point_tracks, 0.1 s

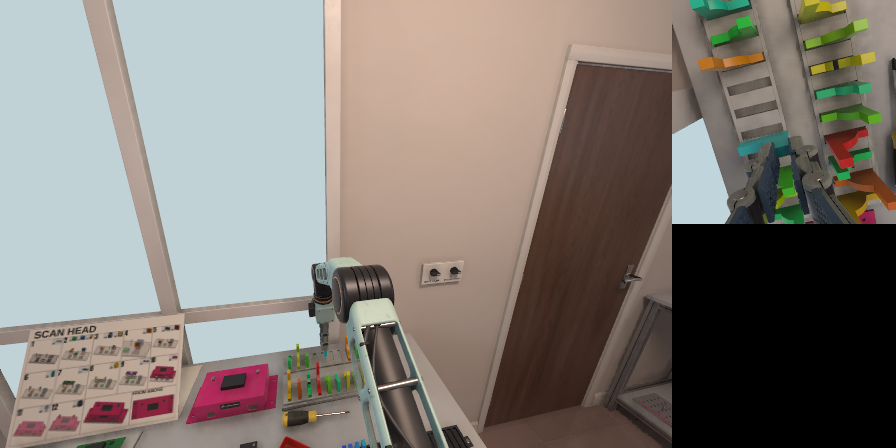R -42 428 807, 0 96 28, 21 28 -94, 13. Base. Camera 758, 0 -96 -28
0: (322.7, 313.5, 0.774)
1: (322.5, 338.2, 0.823)
2: (324.0, 345.3, 0.792)
base: (0.000, 0.000, 0.000)

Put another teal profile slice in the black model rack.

0: (324.6, 312.4, 0.755)
1: (323.9, 338.4, 0.801)
2: (326.2, 344.4, 0.775)
